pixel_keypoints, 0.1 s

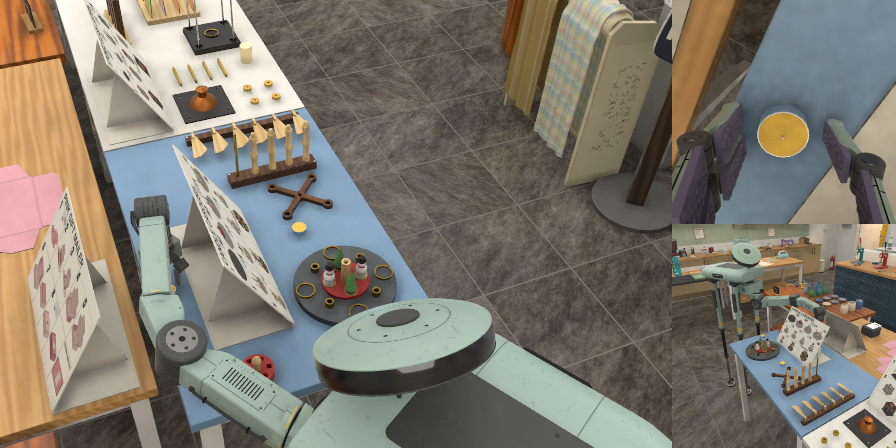R -399 150 1852, -2 72 69, 64 -53 56, 60. Base. Camera 1430, 2 -72 -70

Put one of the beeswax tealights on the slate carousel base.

R325542501319608501344580501
